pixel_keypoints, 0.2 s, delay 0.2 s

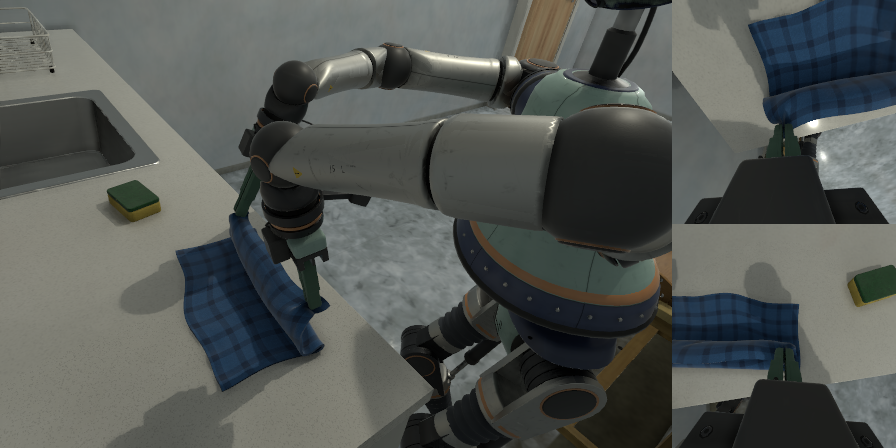R -163 -29 743, -44 81 39, -42 -57 71, 2. L -33 100 592, 9 75 66, -43 -56 71, 2. Camera 1431, 9 -80 -59

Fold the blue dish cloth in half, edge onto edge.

R415414508391507511389499506 L438553512453635507457649513
